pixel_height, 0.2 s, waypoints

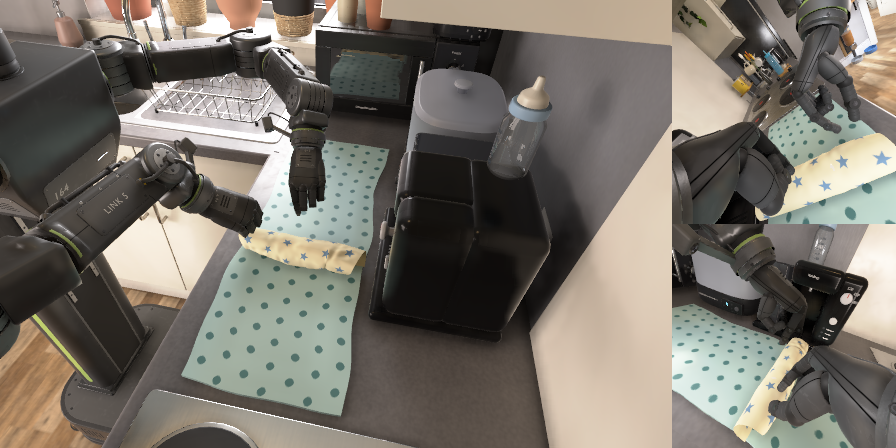R -148 514 546, 7 90 42, 98 1 -19, 6, tips 12 26 105, 13 52 105, 6 36 62, -8 34 55, -18 33 50. L -54 501 563, -2 99 -14, -1 14 99, 0, tips 18 -37 67, 14 -40 105, 5 -37 63, -8 -34 56, -19 -32 50. Camera 615, 2 69 72, 100 -3 0

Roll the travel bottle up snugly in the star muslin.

R248219100500500500499t500500500i500500500m500500500r500500500l500500500 L298204120500501498500t500500500i500500500m500500500r500500500l500500500
